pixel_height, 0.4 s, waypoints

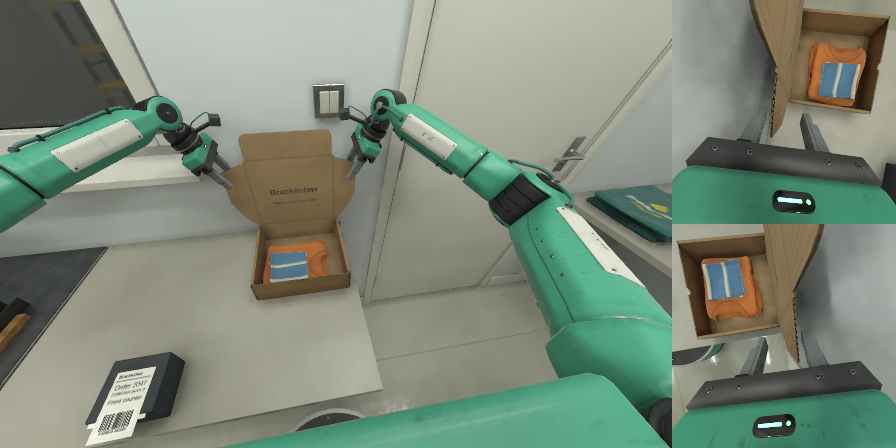R 41 356 628, -44 90 9, -15 -17 97, 50. L -315 355 573, 39 90 21, 15 16 -97, 50. Base. Camera 646, 0 69 73, 100 0 0

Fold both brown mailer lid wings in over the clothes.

R348168289496500499472 L228178290497500499473
